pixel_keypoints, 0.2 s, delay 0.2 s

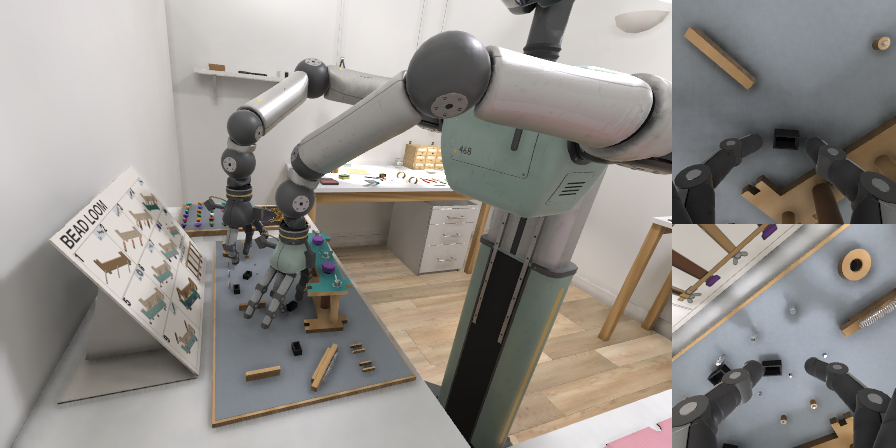R -242 75 814, -9 93 37, 21 -34 92, 36, tips 0 -28 145, 23 103 129, 0 26 146, -23 103 129. L -98 166 704, -8 93 36, 54 -27 80, 36, tips 0 28 145, 23 -102 129, 0 -26 147, -23 -102 129. Camera 456, 9 -93 -37

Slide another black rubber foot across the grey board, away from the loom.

R404476500400548504409536496t500500500i500499500m500500500r500499500 L456542504462607500447622508t500497500i500501500m500504500r500500500
